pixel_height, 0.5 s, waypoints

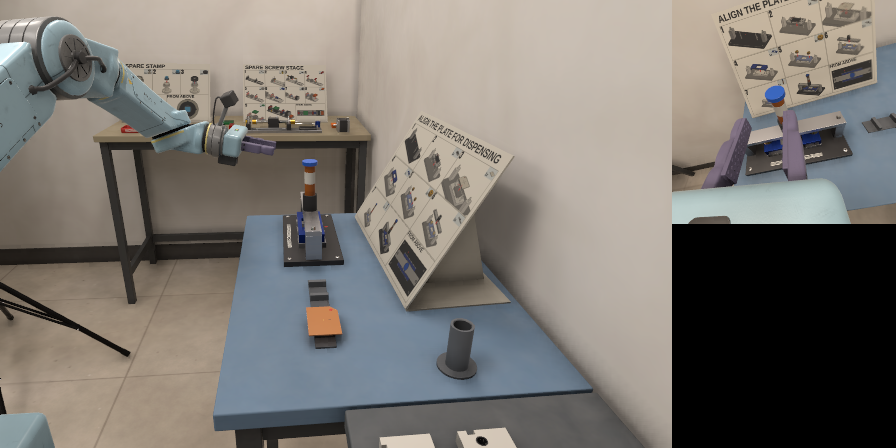R -133 227 924, 98 18 3, 3 0 -100, 36. Camera 436, 1 39 92, 100 -2 0

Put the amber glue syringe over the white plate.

R267142223500500500500
